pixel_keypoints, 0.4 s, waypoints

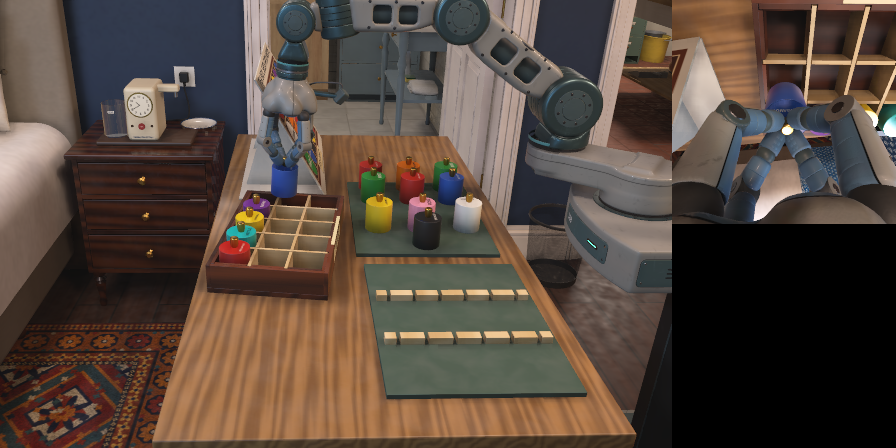R -100 -131 1302, -11 90 43, -76 20 -62, 7, tips 0 -13 155, 18 0 154, 0 13 155, -10 0 155. Base. Camera 585, 2 -90 -43

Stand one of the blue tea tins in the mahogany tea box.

R431313501431401500423403503t500508496i488499493m501487493r507499496 B500500500
